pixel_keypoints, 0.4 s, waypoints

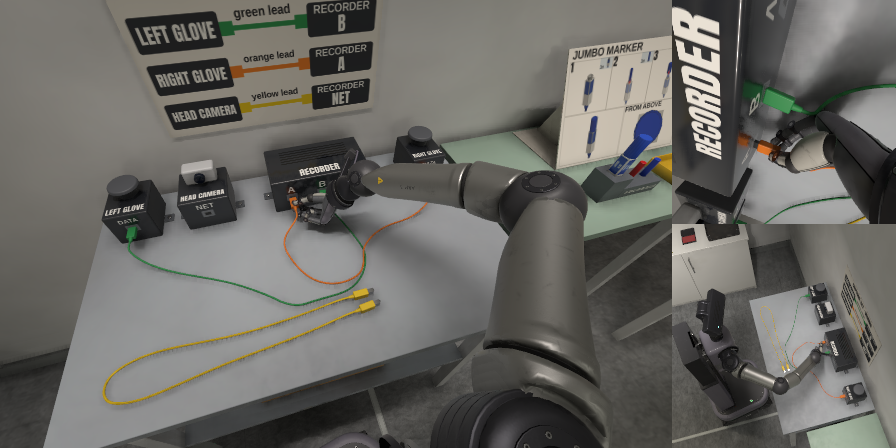R -89 -43 724, -94 -9 33, 17 71 68, 4, tips 11 31 104, 20 47 106, 6 48 106, -8 36 47. Base. Head -26 50. Camera 570, 0 -65 -76

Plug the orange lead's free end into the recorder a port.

R507469509458459511461467505t504524489i498489495m499487493r500500499 B500500500
